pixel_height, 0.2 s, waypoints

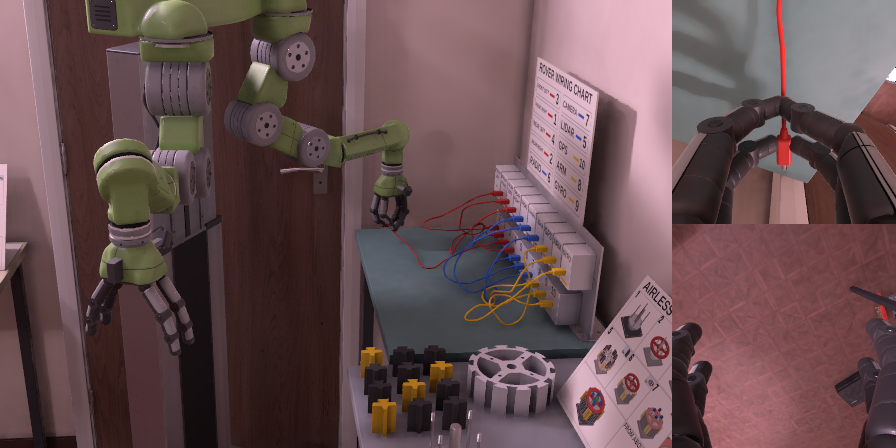R -291 621 1133, 0 100 0, 92 0 -38, 126, tips 18 -74 147, 18 74 147, -18 74 147, -18 -74 147. L 158 864 2202, 0 100 1, -88 0 -47, 0, tips 18 0 146, 18 -6 147, -18 -11 146, -18 12 145. Base. Camera 918, 0 37 93, 100 -1 0

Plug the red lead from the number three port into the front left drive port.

Rt500500500i500500500m500500500r500500500 L392221059500519500500t500470479i500542466m500540472r500461474 B500500500
